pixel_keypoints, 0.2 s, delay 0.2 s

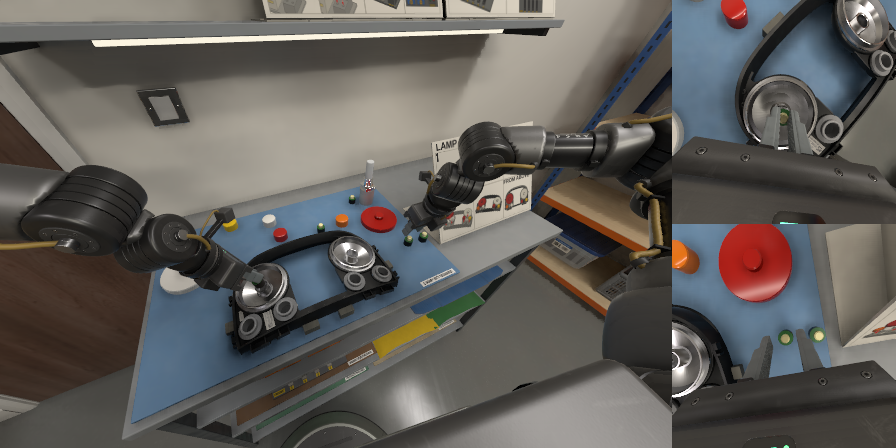R 219 15 642, -14 47 87, 91 -28 30, 34. L -182 113 495, 34 41 85, 81 34 -49, 12. Base. Head -14 43. Camera 519, 0 -73 -68

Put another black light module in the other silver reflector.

R594483527 L378561533423584532418578520 E500499
